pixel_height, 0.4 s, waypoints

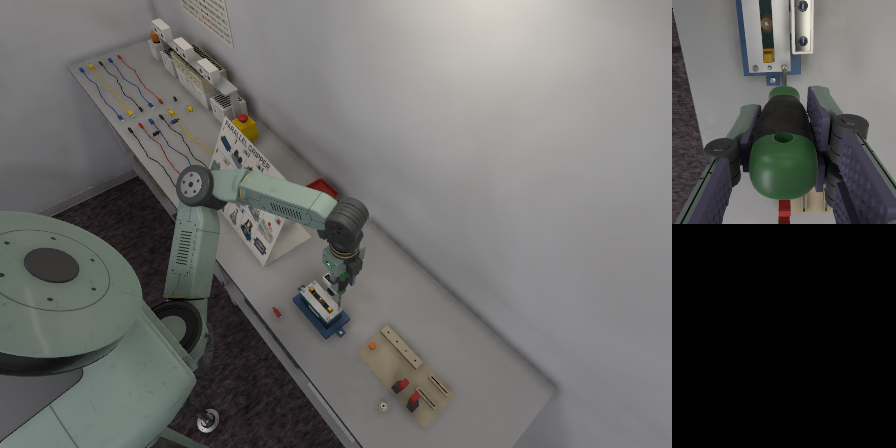R 40 848 451, 0 100 -1, 78 0 62, 30. Base. Camera 1094, 2 81 59, 100 -3 0

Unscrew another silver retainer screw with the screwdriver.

R326271252500514500470 B500500500
